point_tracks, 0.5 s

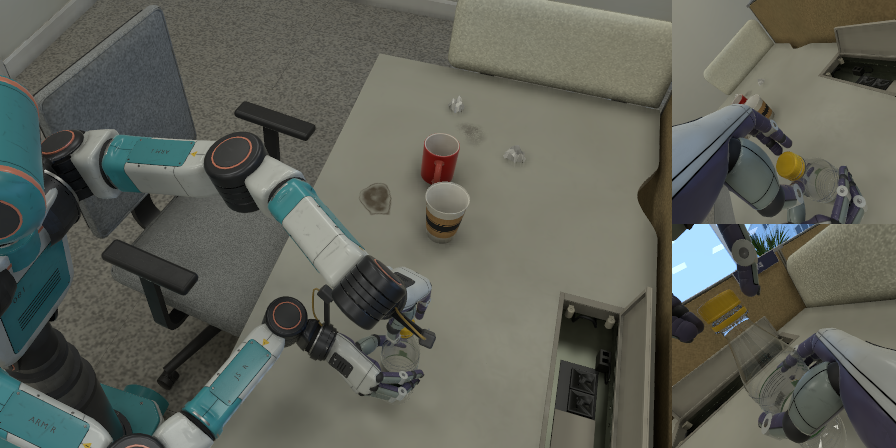R 122 233 1135, 89 2 46, 30 72 -62, 50, tips 16 11 123, 22 75 123, 4 77 122, -12 77 120, -28 76 107. L 108 154 1048, -2 66 75, -55 62 -55, 43, tips 15 -19 122, 24 -76 123, 6 -76 123, -9 -30 74, -18 -31 66. Camera 1106, 1 -66 -75
0: (344.3, 367.0, 1.081)
1: (399.8, 344.2, 1.157)
2: (415.1, 379.4, 1.114)
3: (0.016, 0.011, 0.123)
4: (0.022, 0.075, 0.123)
5: (0.004, 0.077, 0.122)
6: (-0.012, 0.077, 0.120)
7: (-0.028, 0.076, 0.107)
10: (412.8, 275.8, 0.958)
11: (394.6, 336.4, 1.031)
12: (414.6, 308.1, 1.066)
13: (0.015, -0.019, 0.122)
14: (0.024, -0.076, 0.123)
15: (0.006, -0.076, 0.123)
16: (-0.009, -0.030, 0.074)
17: (-0.018, -0.031, 0.066)

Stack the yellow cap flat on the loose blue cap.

0: (344.3, 367.1, 1.081)
1: (401.4, 348.1, 1.152)
2: (413.4, 375.5, 1.119)
3: (0.012, 0.033, 0.118)
4: (0.021, 0.057, 0.120)
5: (0.004, 0.076, 0.122)
6: (-0.012, 0.073, 0.119)
7: (-0.027, 0.073, 0.108)
10: (412.8, 276.0, 0.958)
11: (392.8, 335.5, 1.032)
12: (416.2, 309.4, 1.065)
13: (0.015, -0.018, 0.122)
14: (0.024, -0.077, 0.123)
15: (0.006, -0.077, 0.123)
16: (-0.009, -0.031, 0.077)
17: (-0.018, -0.032, 0.070)
